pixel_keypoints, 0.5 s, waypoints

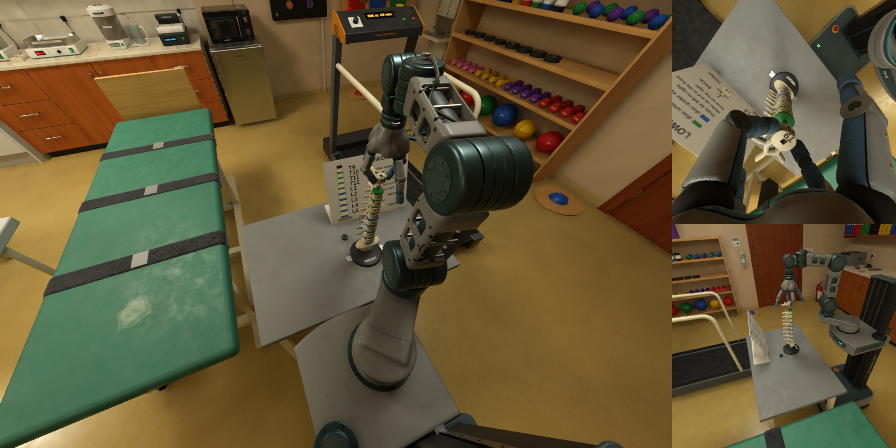R 134 -138 654, 0 62 78, -92 30 -24, 27, tips 0 -21 157, 97 0 156, 0 24 157, -98 0 156. Base. Head -22 52. Camera 854, 0 -62 -78

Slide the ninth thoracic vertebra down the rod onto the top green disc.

R552375509549428505539433510t500512495i500500500m500481490r499500500 B500500500
